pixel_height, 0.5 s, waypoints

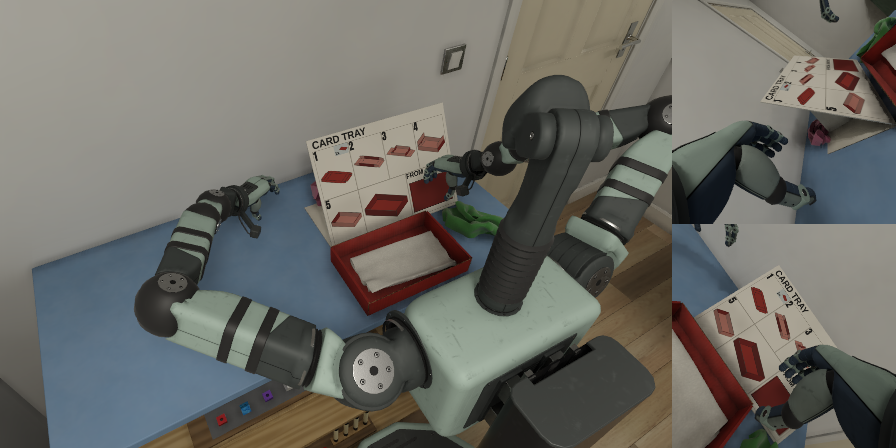R 247 703 826, -11 98 14, -59 -17 79, 53, tips 13 7 104, 17 72 105, 3 72 105, -11 72 102. L -166 728 796, 13 90 41, -47 42 -78, 63, tips 12 -1 105, 18 -77 106, 3 -77 105, -11 -77 102. Base. Camera 911, 0 71 71, 100 0 0

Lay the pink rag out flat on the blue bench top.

R432206143500500500501t500500500i500500500m500500500r500500500 L269221119t500500500i500500500m500500500r500501500 B500500500
